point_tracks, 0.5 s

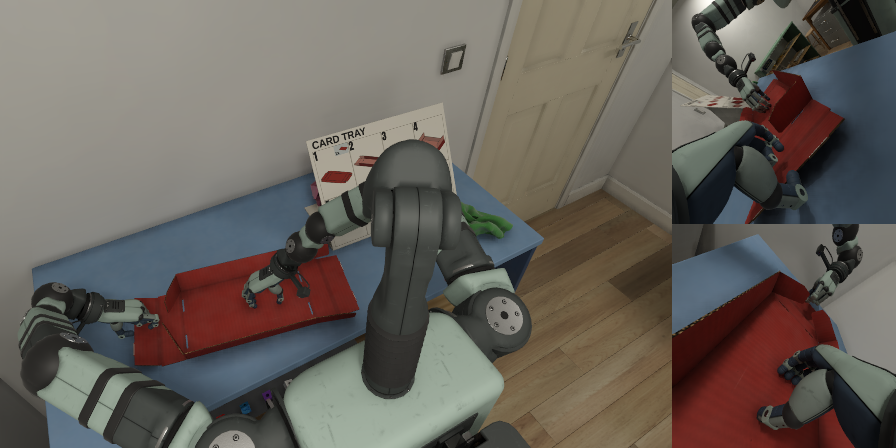R -170 189 1078, 0 71 71, -100 7 -7, 47, tips 11 8 104, 17 66 105, 3 68 105, -10 70 102. L -437 243 1009, 15 66 74, -94 32 -11, 19, tips 14 -18 90, 14 -62 91, 5 -37 63, -8 -34 56. Base. Camera 911, 0 -71 -71
0: (258.8, 270.0, 0.993)
1: (278.6, 300.2, 1.080)
2: (250.8, 302.5, 1.076)
3: (0.011, 0.008, 0.104)
4: (0.017, 0.066, 0.105)
5: (0.003, 0.068, 0.105)
6: (-0.010, 0.070, 0.102)
10: (114.8, 302.6, 0.921)
11: (133.3, 333.7, 1.007)
12: (150.3, 327.6, 1.011)
13: (0.014, -0.018, 0.090)
14: (0.014, -0.062, 0.091)
15: (0.005, -0.037, 0.063)
16: (-0.008, -0.034, 0.056)
base: (0.000, 0.000, 0.000)

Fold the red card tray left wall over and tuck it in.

0: (259.9, 272.6, 0.999)
1: (279.6, 302.5, 1.086)
2: (252.1, 304.8, 1.081)
3: (0.012, 0.010, 0.105)
4: (0.018, 0.069, 0.106)
5: (0.003, 0.069, 0.105)
10: (118.1, 296.2, 0.916)
11: (140.5, 326.9, 1.003)
12: (151.0, 323.1, 1.006)
13: (0.013, -0.023, 0.089)
